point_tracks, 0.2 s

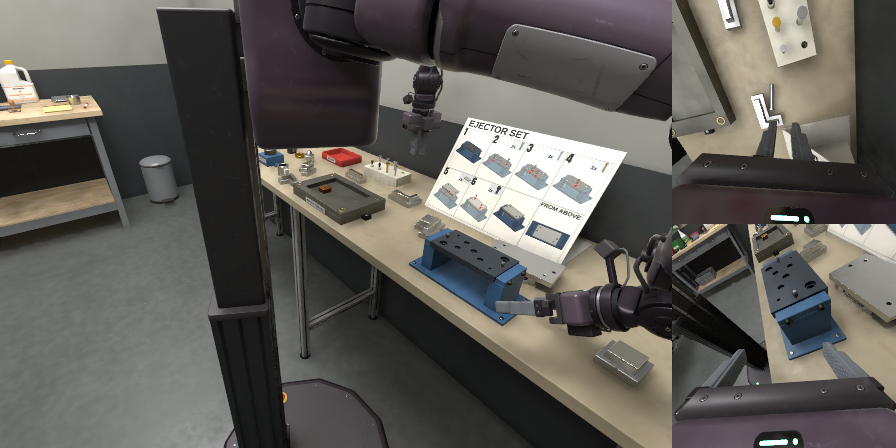R 344 148 641, -50 17 85, 86 4 50, 110. L 263 -235 1126, -1 87 50, 95 -14 27, 20. Base. Camera 510, 1 -87 -49
0: (597.1, 305.7, 0.540)
1: (500.5, 306.7, 0.609)
2: (542.6, 301.4, 0.674)
10: (421.6, 111.6, 1.066)
11: (422.1, 149.3, 1.131)
12: (411.1, 150.4, 1.120)
base: (0.000, 0.000, 0.000)

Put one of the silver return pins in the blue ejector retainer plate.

0: (597.0, 305.7, 0.540)
1: (500.4, 306.6, 0.609)
2: (542.5, 301.3, 0.674)
10: (417.1, 120.2, 1.082)
11: (418.2, 156.9, 1.147)
12: (406.7, 158.2, 1.135)
